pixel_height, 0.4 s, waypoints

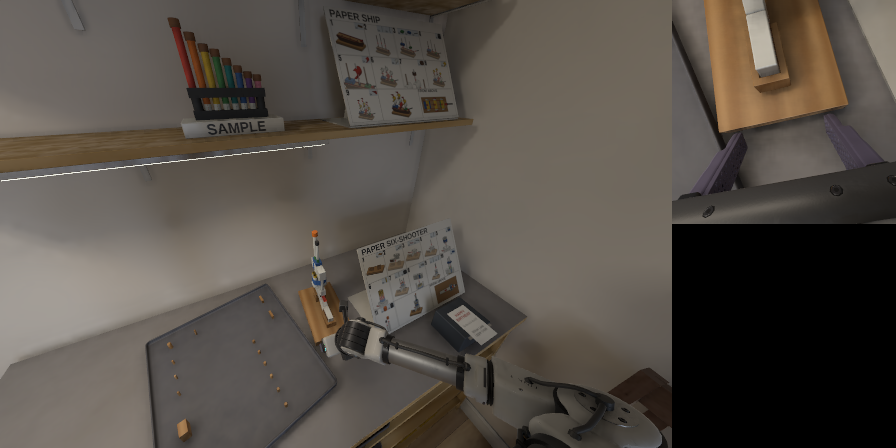R 3 670 402, -20 85 48, 93 0 37, 84. Base. Head 0 31. Camera 691, 0 52 85, 100 0 0

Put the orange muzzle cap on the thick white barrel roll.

R332337021501507500500 B499500500 E501499
